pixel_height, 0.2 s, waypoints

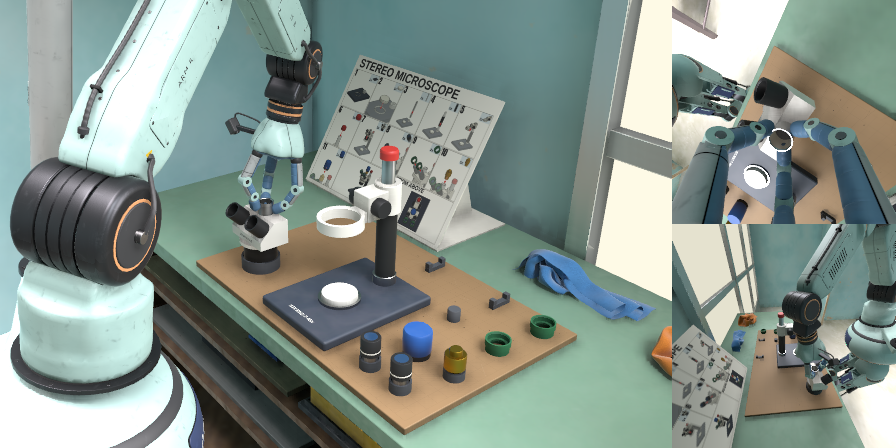R -115 573 1232, -20 97 -16, 77 25 58, 22, tips 0 -21 145, 15 8 144, -17 10 145. Base. Camera 701, 0 44 90, 100 -1 0

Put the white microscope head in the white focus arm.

R266202130500500500486t500512495i487494493m514491493 B500500500
